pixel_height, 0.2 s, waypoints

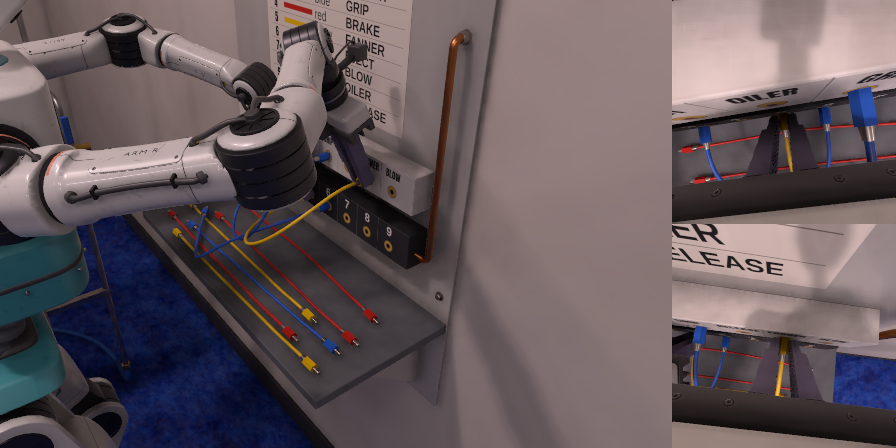R 48 440 869, 34 91 25, 60 0 -80, 14. L -60 549 1012, 30 93 22, 59 0 -81, 14. Camera 687, 0 53 85, 100 -1 0

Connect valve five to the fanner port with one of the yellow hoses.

R358175247500500500486 L301190138500501500486
